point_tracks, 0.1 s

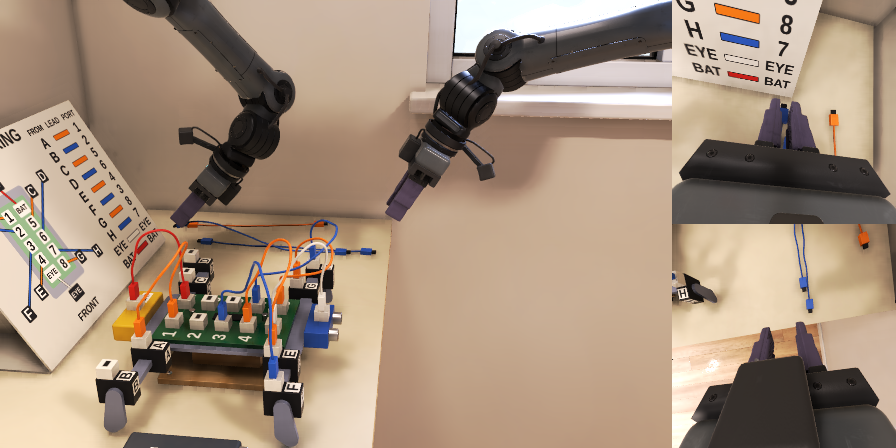R 101 -29 1085, -50 78 39, 12 -38 92, 32. L -279 -15 1188, -67 66 34, 10 -38 92, 13. Base. Camera 504, 0 -92 -38
0: (435.8, 146.2, 1.038)
1: (395.1, 211.4, 1.061)
2: (396.2, 200.2, 1.108)
10: (221.7, 169.5, 1.147)
11: (184.2, 211.5, 1.203)
12: (178.5, 218.2, 1.173)
base: (0.000, 0.000, 0.000)

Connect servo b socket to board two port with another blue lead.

0: (435.7, 146.3, 1.038)
1: (395.0, 211.5, 1.061)
2: (396.1, 200.3, 1.108)
10: (217.6, 163.4, 1.142)
11: (183.7, 210.7, 1.195)
12: (180.2, 214.7, 1.176)
